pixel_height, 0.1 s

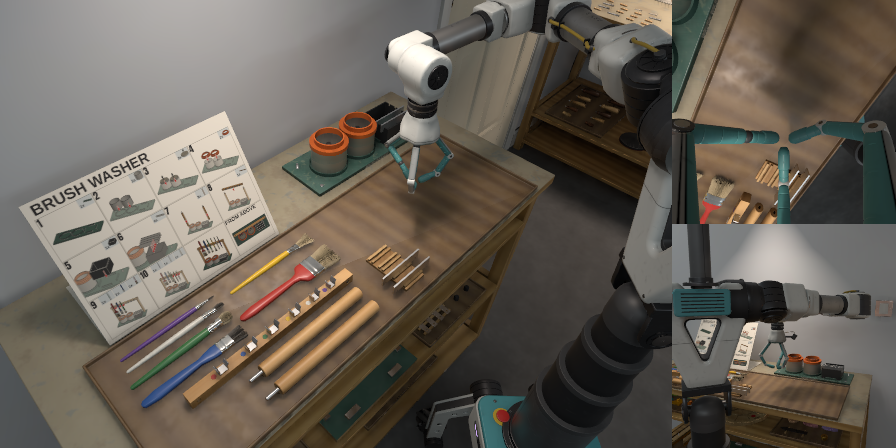R 191 758 847, 5 100 -5, 70 -7 -71, 14, tips 0 -14 167, 12 7 167, -12 7 167. Base. Camera 851, 1 72 70, 100 -2 0

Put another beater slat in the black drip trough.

R410210091502500502501t500500500i500500500m500500500 B500500500
